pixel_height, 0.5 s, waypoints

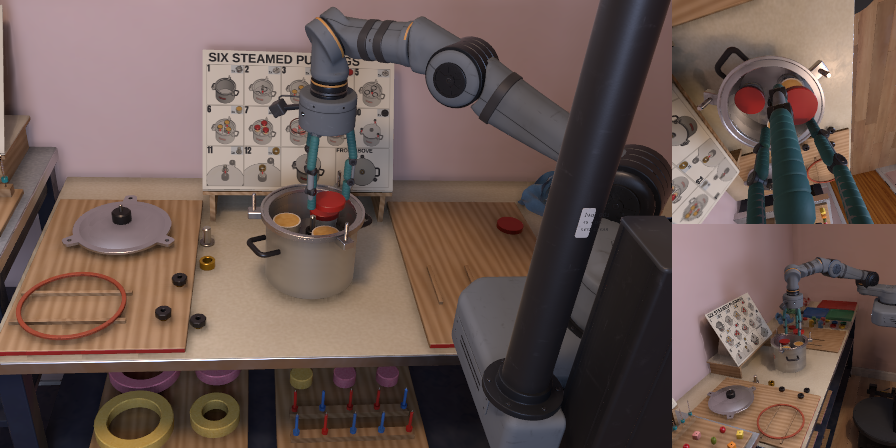R 19 659 1139, 1 100 0, 54 0 -84, 70. Base. Camera 864, 4 54 84, 100 -7 0

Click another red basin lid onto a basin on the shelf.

R321200187500500501498 B500500500
